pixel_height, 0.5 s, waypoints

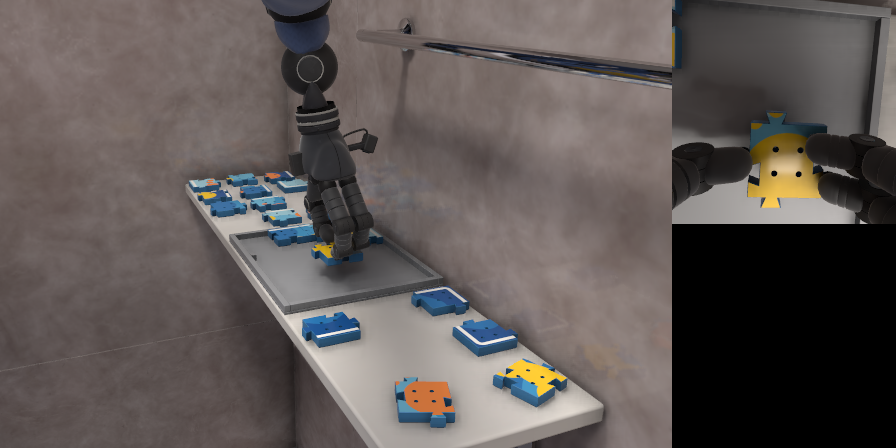R 4 356 918, 15 99 -1, 38 -7 -92, 40, tips 0 -33 159, 15 23 157, -15 35 161. Base. Camera 403, 0 33 94, 100 0 0

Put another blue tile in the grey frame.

R330221047502502499485t500509496i500500500m500486495 B500500500
